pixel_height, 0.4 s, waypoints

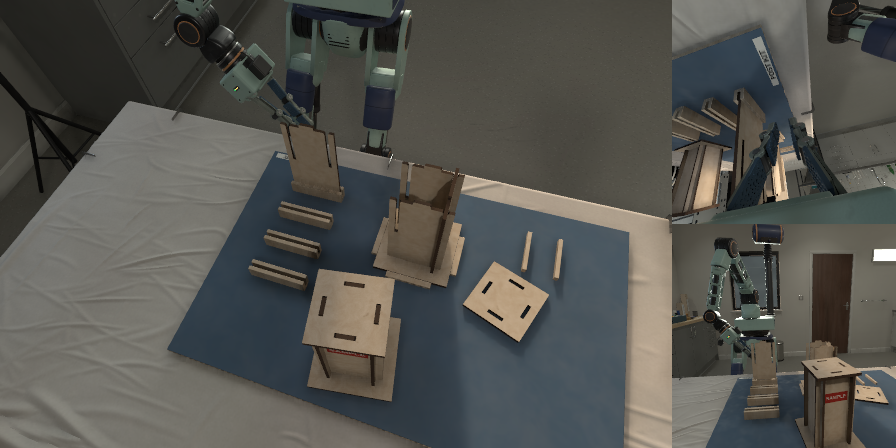R -132 705 700, 62 74 -27, 38 2 93, 20. Base. Camera 838, -6 85 53, 100 8 0

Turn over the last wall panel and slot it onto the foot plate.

R279137127488514452500 B500500500
